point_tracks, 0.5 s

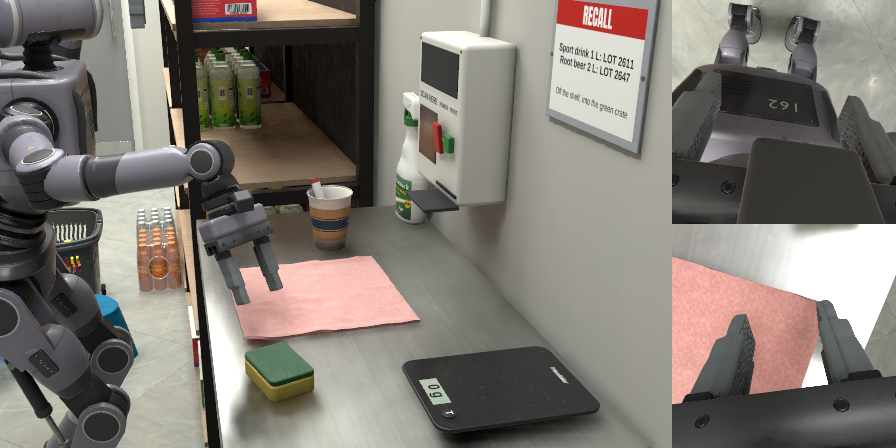R -119 100 1167, 34 94 4, -77 31 -56, 50. L -431 -444 1676, 1 94 34, 21 33 -92, 94. Camera 562, -1 -94 -34
0: (229.4, 214.5, 1.162)
1: (275.6, 280.7, 1.187)
2: (237.7, 296.9, 1.147)
10: (131.9, -38.5, 1.635)
11: (136.4, 22.0, 1.623)
12: (138.1, 17.5, 1.728)

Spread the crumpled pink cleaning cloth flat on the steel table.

0: (210.9, 224.6, 1.130)
1: (261.1, 281.6, 1.186)
2: (244.5, 302.7, 1.124)
10: (132.0, -38.4, 1.635)
11: (136.5, 22.0, 1.623)
12: (138.1, 17.5, 1.728)
